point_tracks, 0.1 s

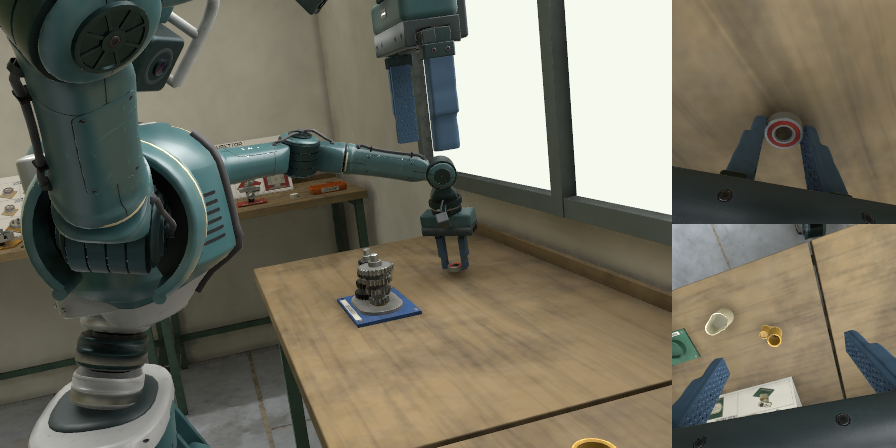R 80 -83 567, 14 97 20, -15 -18 97, 110. L 262 85 1376, 20 93 31, -87 2 49, 34. Base. Camera 420, -14 -97 -20
0: (407.9, -6.6, 0.543)
1: (446.2, 134.6, 0.504)
2: (404.8, 129.3, 0.630)
10: (446.0, 210.8, 1.339)
11: (442.4, 261.7, 1.389)
12: (466.0, 261.9, 1.363)
base: (0.000, 0.000, 0.000)

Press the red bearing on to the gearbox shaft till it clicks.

0: (407.4, -6.6, 0.543)
1: (445.7, 134.6, 0.504)
2: (404.5, 129.2, 0.630)
10: (439.2, 196.8, 1.320)
11: (443.1, 248.9, 1.363)
12: (452.0, 248.9, 1.352)
